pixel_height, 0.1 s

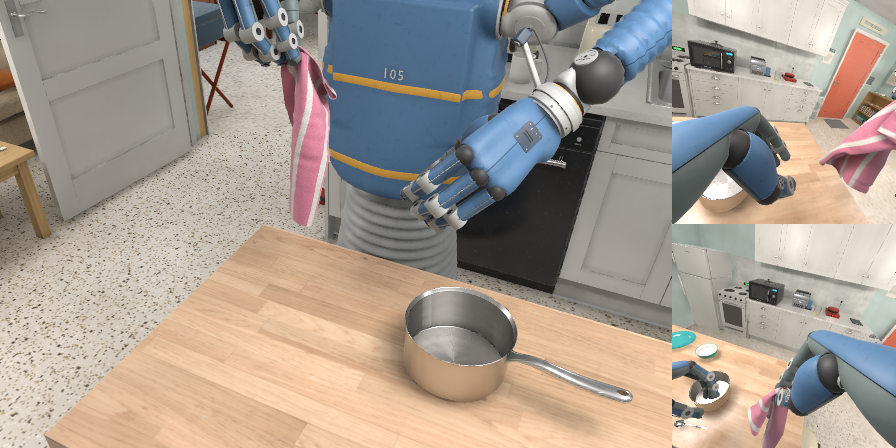R -74 282 909, 31 94 -15, -44 0 -90, 0, tips 26 63 198, 36 84 201, 7 79 199, -22 81 194. L 147 483 815, -64 71 31, 43 0 90, 34, tips 26 -45 198, 37 -105 199, 7 -105 199, -22 -106 193. Camera 737, 0 57 82, 100 -1 0

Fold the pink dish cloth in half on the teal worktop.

R288047454500500500500t504533487i499477491m501493496r500500500 L421186252t500501499i500499500m500499500r500501500
